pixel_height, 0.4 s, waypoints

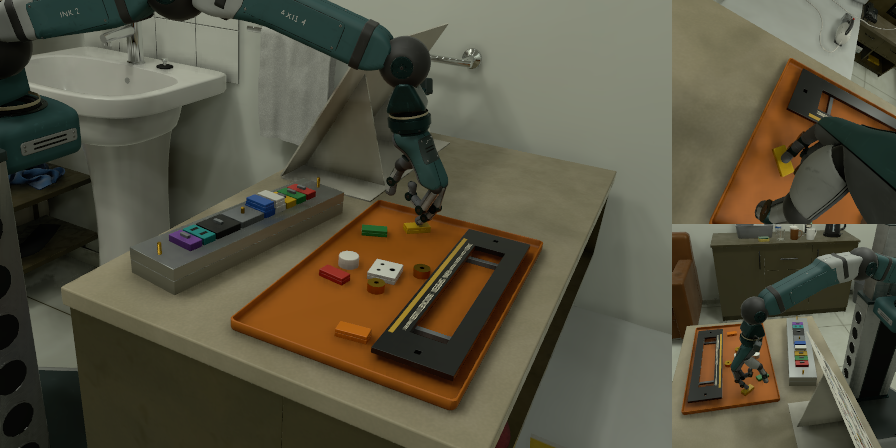R 143 431 1008, -27 88 39, 67 46 -58, 35, tips 15 13 124, 15 82 125, 7 43 74. Base. Camera 475, 3 43 90, 100 -6 0

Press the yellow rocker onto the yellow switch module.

R407205043504520494502t500500500i499503501m500500500 B500500500
